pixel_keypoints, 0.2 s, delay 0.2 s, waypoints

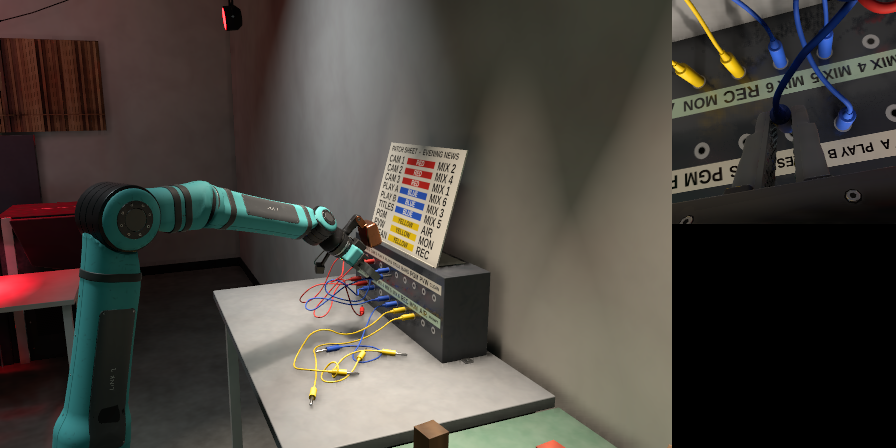R 105 141 1491, 69 61 38, -34 -18 92, 13. Camera 604, -1 -98 -20

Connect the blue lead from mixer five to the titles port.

R516535506546575510543572502
